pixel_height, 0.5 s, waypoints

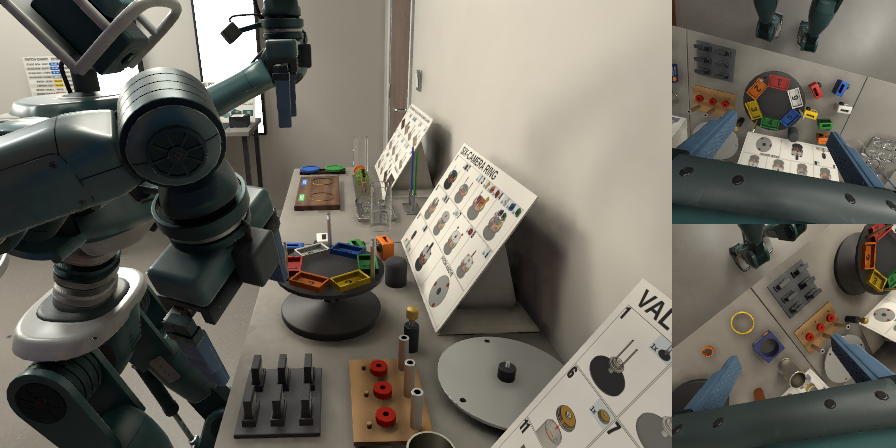R -90 242 369, 9 93 36, 37 -36 86, 110. L -86 115 800, 0 100 0, -2 0 100, 110. Base. Camera 505, -1 37 93, 100 2 0

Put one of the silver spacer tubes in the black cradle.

R300282230496469505500 L287114390 B500500500
